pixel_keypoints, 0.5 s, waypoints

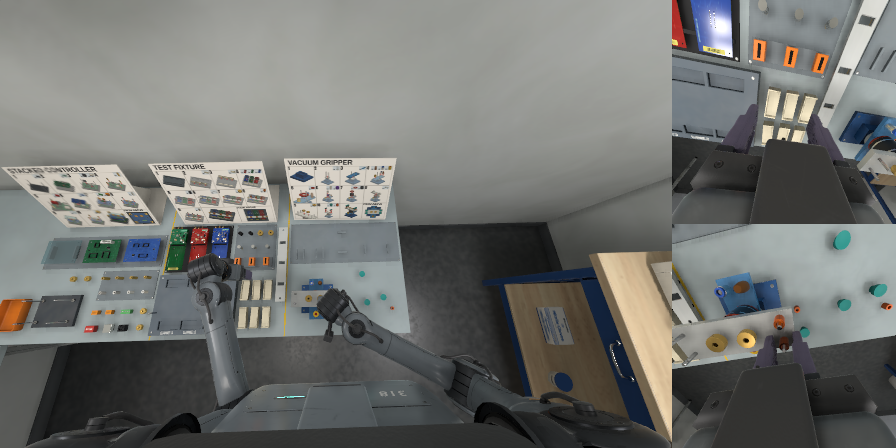R -8 279 790, 0 31 95, 100 -3 1, 25. L -353 187 808, 0 31 95, 100 -3 1, 71. Base. Camera 980, 0 -31 -95

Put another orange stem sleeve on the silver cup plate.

R497618459 L386570500 B500500500
